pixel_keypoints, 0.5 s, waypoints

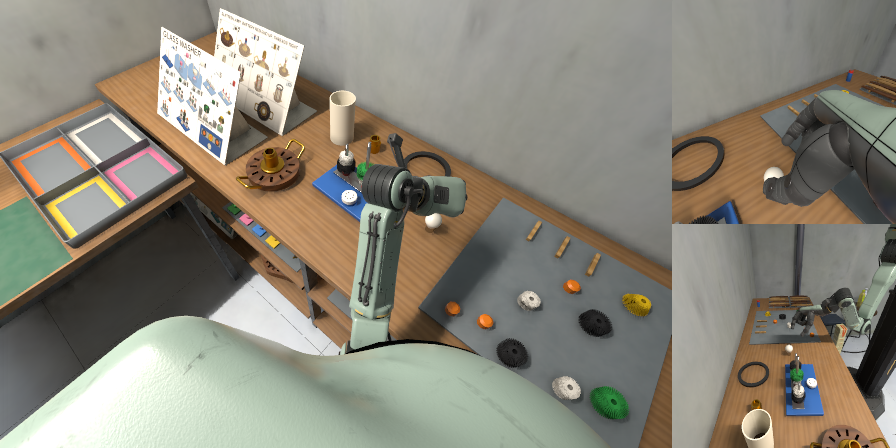R 233 -68 751, 10 3 99, 99 7 -10, 34, tips 19 19 149, 20 93 150, 8 52 89, -13 48 79. Base. Camera 767, 0 -57 -82

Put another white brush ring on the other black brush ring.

R684552467644549472672553472t500500500i500499500m500500500r500500499
